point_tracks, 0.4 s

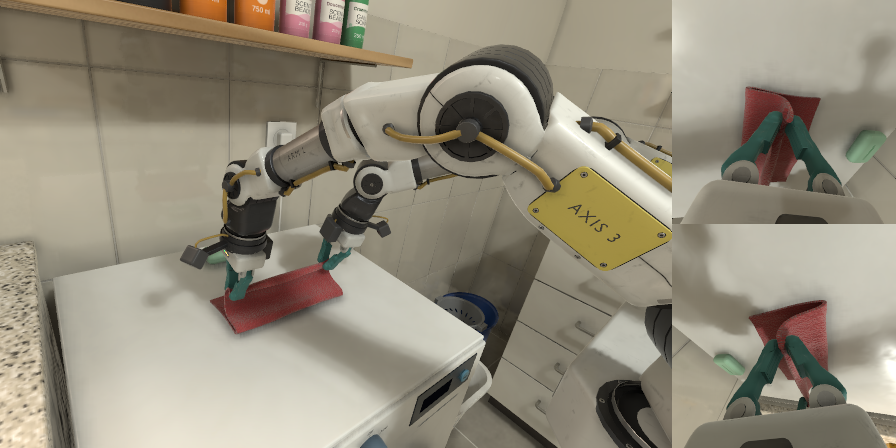R -18 72 690, -43 79 44, 55 62 -57, 4. L -167 107 576, -26 85 46, -59 -52 62, 4. Camera 1256, 12 -91 -40
0: (353.3, 210.9, 0.637)
1: (322.9, 255.6, 0.697)
2: (329.2, 263.6, 0.684)
10: (244.6, 226.0, 0.521)
11: (231.2, 282.9, 0.584)
12: (237.2, 292.1, 0.569)

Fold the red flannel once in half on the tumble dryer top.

0: (346.1, 223.7, 0.660)
1: (316.7, 265.3, 0.720)
2: (321.7, 272.2, 0.709)
10: (240.1, 240.5, 0.544)
11: (227.2, 293.8, 0.606)
12: (231.9, 301.5, 0.593)
